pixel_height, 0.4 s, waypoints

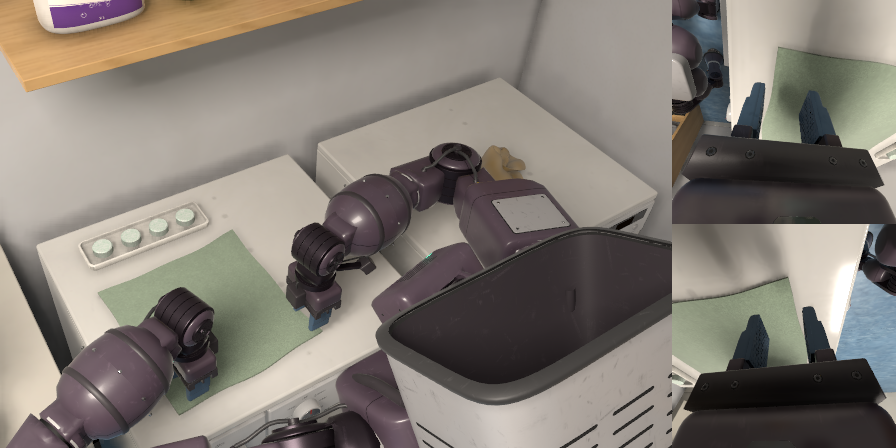R 12 1051 849, -4 100 6, 57 7 -82, 40. L -185 1052 700, -4 100 5, -62 -6 78, 41. Camera 1123, 4 70 72, 100 -5 0

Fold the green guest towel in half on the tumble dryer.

R305330017500497500500 L192395016501503501500
